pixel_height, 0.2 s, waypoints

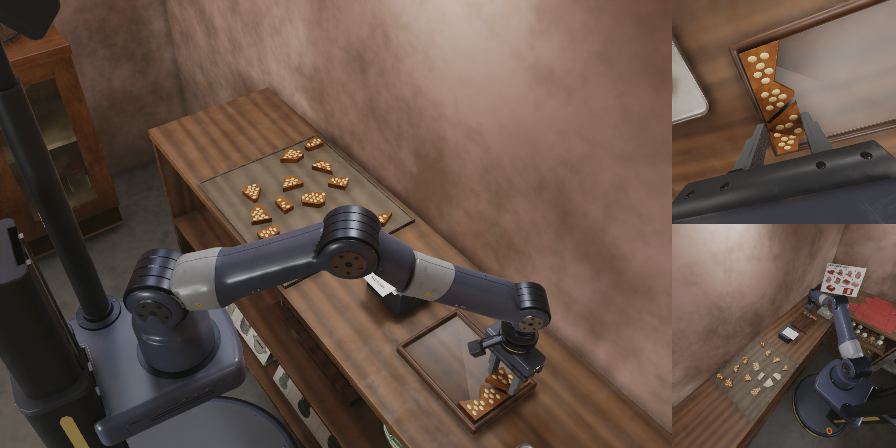R 330 1075 675, 0 100 0, -57 0 82, 46. Base. Camera 1130, 0 69 72, 100 0 0

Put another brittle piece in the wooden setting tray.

R501378051501498500496 B500500500
